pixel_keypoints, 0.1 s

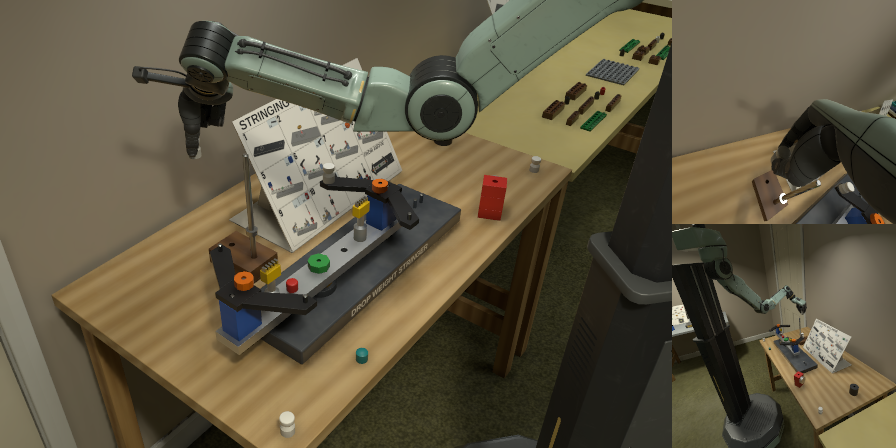R -254 -146 1193, -19 78 59, -6 -61 79, 5, tips 21 39 148, 21 71 150, 8 54 76, -14 51 67. Base. Camera 895, 1 -81 -59

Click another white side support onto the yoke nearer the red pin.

R365297492361393493360385489t503522492i504477491m500500500r500499501 B500500500
